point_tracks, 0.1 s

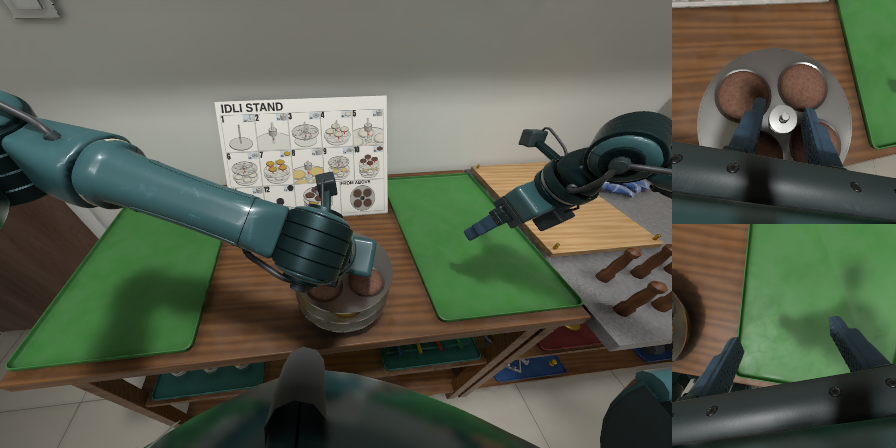R 286 1 473, -18 41 89, 90 -30 32, 90. L 11 53 443, 15 16 98, 97 17 -18, 39. Base. Camera 479, 0 -72 -69
0: (552.5, 188.8, 0.365)
1: (469.2, 232.9, 0.455)
2: (511.5, 214.5, 0.491)
10: (329.0, 249.5, 0.326)
11: (358.1, 256.8, 0.438)
12: (324.8, 250.4, 0.448)
base: (0.000, 0.000, 0.000)

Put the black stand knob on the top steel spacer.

10: (328.1, 241.9, 0.318)
11: (357.9, 251.4, 0.430)
12: (324.0, 245.0, 0.440)
